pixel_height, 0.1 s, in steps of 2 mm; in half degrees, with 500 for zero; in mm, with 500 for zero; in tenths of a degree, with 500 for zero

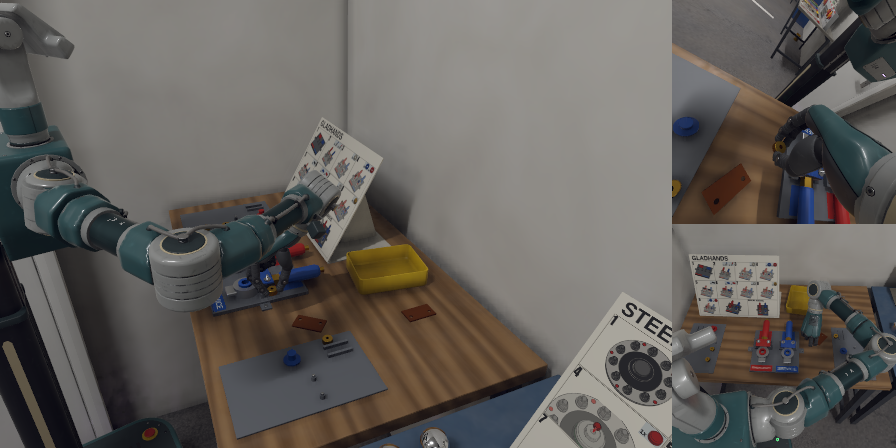R -138 566 810, 1 100 -1, -98 0 -19, 13, tips 15 31 124, 24 60 125, 7 59 125, -10 42 56, -22 42 51. Base. Camera 1530, 0 46 89, 100 1 0

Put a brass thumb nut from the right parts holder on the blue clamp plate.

R266270485500469500487t501513497i499493498m500495498r500500500l501500500 B500500500
